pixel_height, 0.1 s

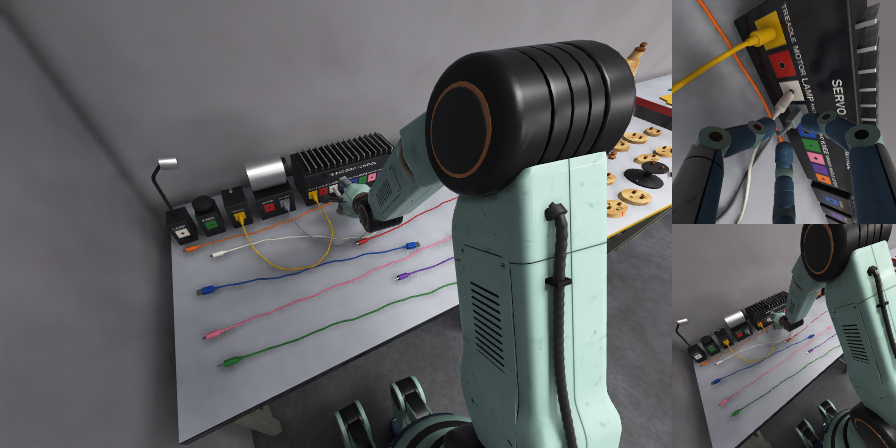R 31 526 584, -24 54 81, 58 -59 56, 25, tips 0 -17 147, 23 13 147, -15 9 146. Base. Camera 593, 0 75 67, 100 0 0

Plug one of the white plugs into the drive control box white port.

R341193066503497494501t500500500i500500500m500500500
